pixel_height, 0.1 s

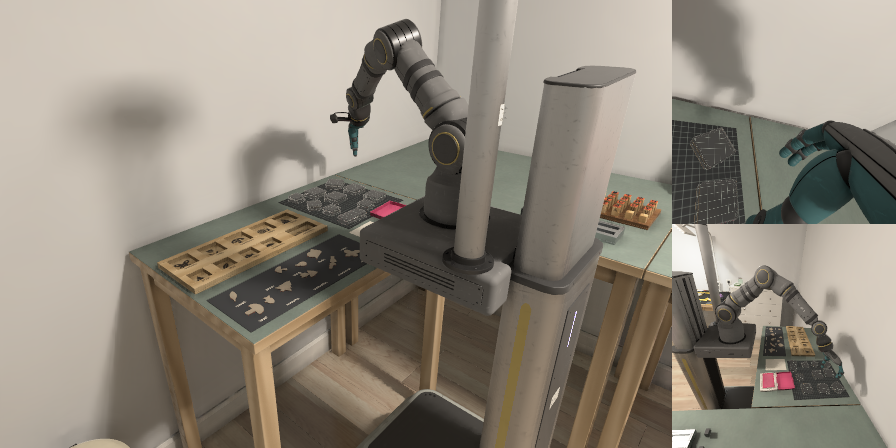R 49 434 1439, 1 100 0, -2 0 100, 63, tips 13 2 105, 18 77 105, 3 77 105. Base. Camera 584, -1 44 90, 100 2 0

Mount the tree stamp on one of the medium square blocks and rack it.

R339163088502521499501t500500500i500500500m500500500 B500500500
